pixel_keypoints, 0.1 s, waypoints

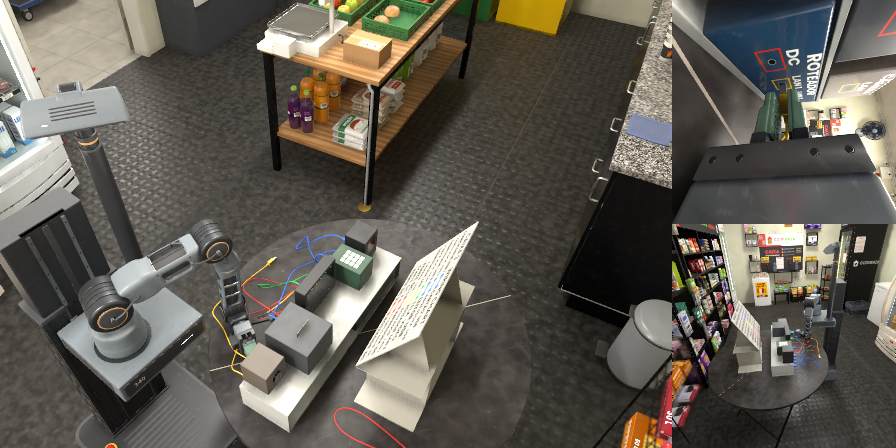R -247 405 1670, 46 69 -56, 5 -65 -76, 12. Base. Camera 1535, 1 -70 -72

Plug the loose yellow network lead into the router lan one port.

R404653499420701497419697502 B500500500
